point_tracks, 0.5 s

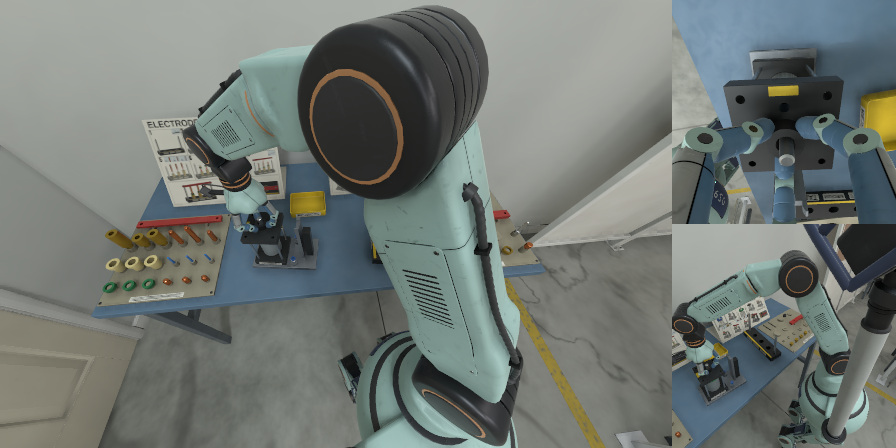R -204 -3 599, 3 57 82, 57 -68 46, 24, tips 0 -18 146, 17 10 147, -19 12 147. Base. Head -24 54. Camera 1520, 0 -58 -81
0: (242.2, 191.0, 0.501)
1: (252.4, 227.7, 0.589)
2: (264.5, 216.5, 0.609)
3: (0.000, -0.018, 0.146)
4: (0.017, 0.010, 0.147)
5: (-0.019, 0.012, 0.147)
base: (0.000, 0.000, 0.000)
head: (-0.419, 0.948)

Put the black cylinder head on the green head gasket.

0: (242.8, 192.2, 0.504)
1: (255.0, 226.6, 0.596)
2: (262.9, 219.2, 0.609)
3: (-0.002, 0.001, 0.135)
4: (-0.018, -0.002, 0.124)
5: (0.018, -0.006, 0.119)
